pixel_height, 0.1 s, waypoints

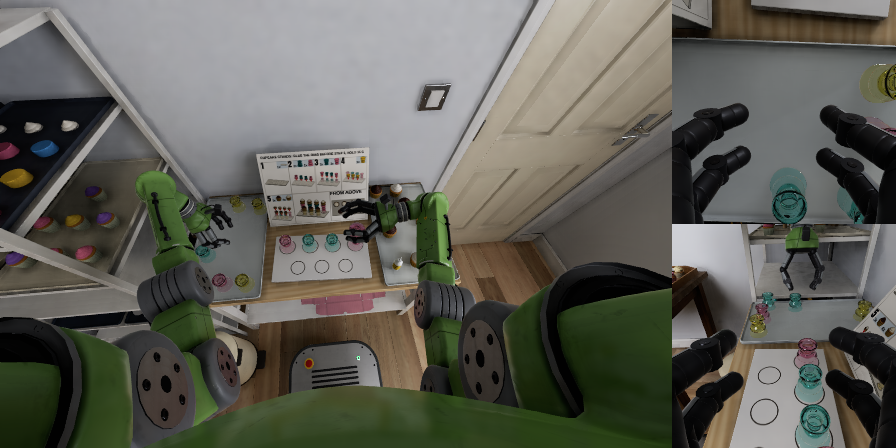R 36 580 380, -97 24 -9, -9 0 100, 67, tips 19 -42 147, 18 41 147, -18 41 147, -18 -41 147. L -391 673 396, 27 96 3, 10 0 -99, 51, tips 19 33 147, 18 -34 147, -18 -34 147, -18 34 146. Base. Camera 813, 0 84 55, 100 0 0

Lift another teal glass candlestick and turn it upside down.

R345223239499500522499t500500500i500500500m500501500r500500500 L206237131498502516499t500500499i500500500m500500500 B500500500
